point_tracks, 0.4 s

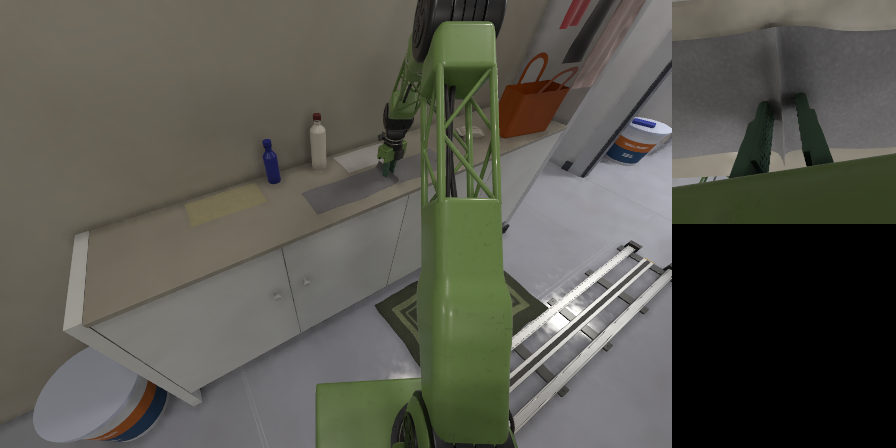R 211 -199 1099, 0 70 72, 77 -46 45, 26. Base. Camera 647, 0 -70 -72
0: (391.5, 147.3, 1.013)
1: (383.2, 176.0, 1.089)
2: (390.9, 171.8, 1.109)
base: (0.000, 0.000, 0.000)

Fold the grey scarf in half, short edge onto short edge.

0: (391.3, 148.4, 1.017)
1: (384.4, 176.2, 1.096)
2: (389.4, 173.5, 1.109)
